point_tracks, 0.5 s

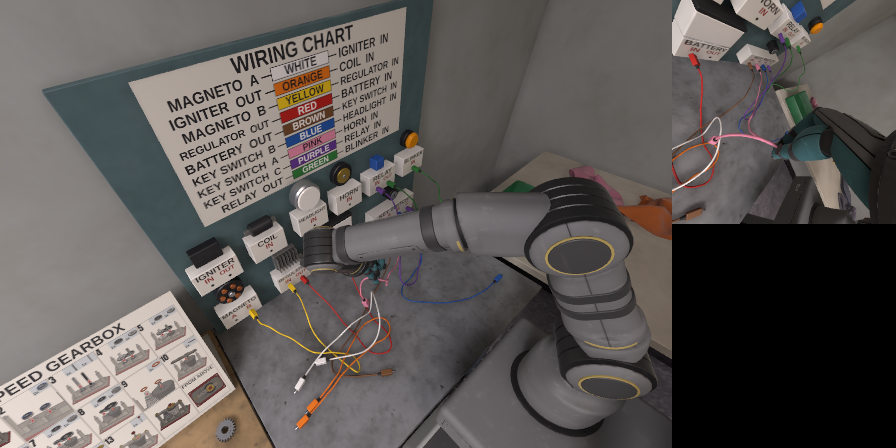R 86 118 653, 29 77 58, 58 -62 53, 0, tips 12 37 105, 14 43 106, 5 38 53. Base. Camera 800, -8 -72 -69
0: (361.8, 236.4, 0.584)
1: (372.7, 281.2, 0.648)
2: (377.4, 274.5, 0.658)
3: (0.012, 0.037, 0.105)
4: (0.014, 0.043, 0.106)
5: (0.005, 0.038, 0.053)
base: (0.000, 0.000, 0.000)

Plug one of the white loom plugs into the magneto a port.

0: (361.9, 236.4, 0.584)
1: (372.7, 281.1, 0.648)
2: (377.4, 274.5, 0.658)
3: (0.017, 0.069, 0.089)
4: (0.021, 0.012, 0.087)
